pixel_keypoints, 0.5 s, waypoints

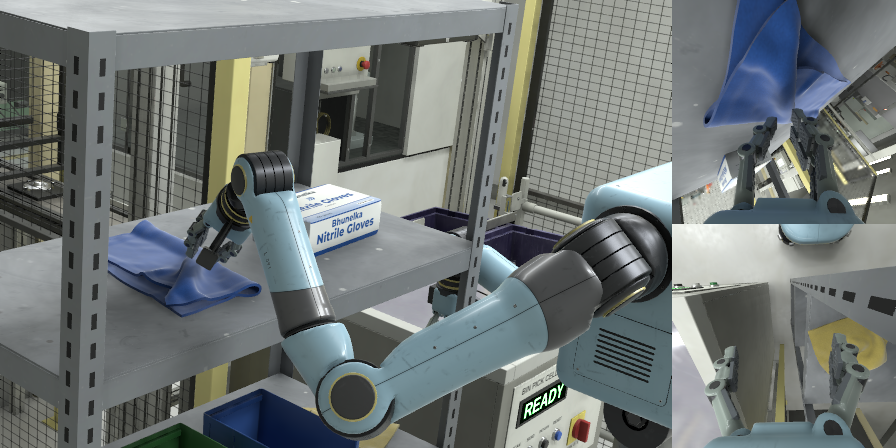R 212 260 2191, -10 95 31, -64 18 -75, 104. L -193 39 1663, -42 44 79, -81 -58 -11, 19. Camera 2004, 10 -95 -31

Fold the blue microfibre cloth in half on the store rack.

R614612500624684500588709500 L405529503365561503382584503
